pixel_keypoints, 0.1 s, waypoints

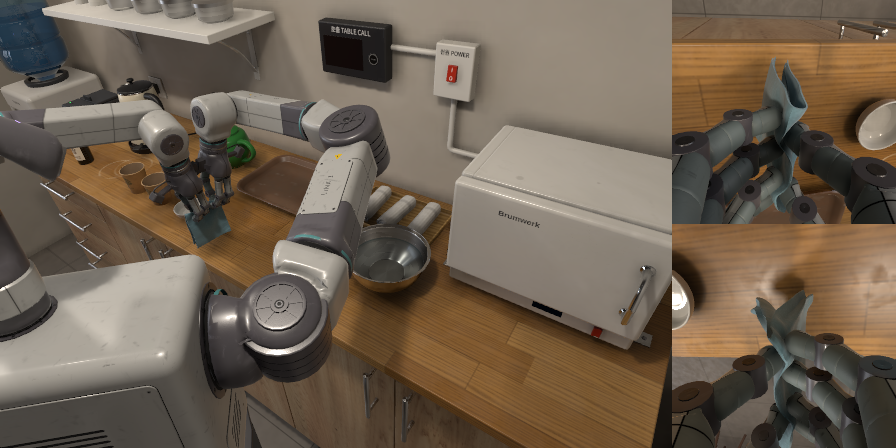R -300 -59 1076, -15 76 63, 75 50 -42, 0, tips 0 -9 146, 12 9 146, -12 5 148. L -337 -30 1041, 1 62 79, -79 -48 39, 0, tips 0 8 146, 12 -9 146, -12 -7 148. Camera 727, -8 -78 -62

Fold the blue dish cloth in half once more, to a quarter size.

R377401502374458503382466500t500506498i500498500m500491496 L344429499355477500363485498t500492496i500504499m500508497
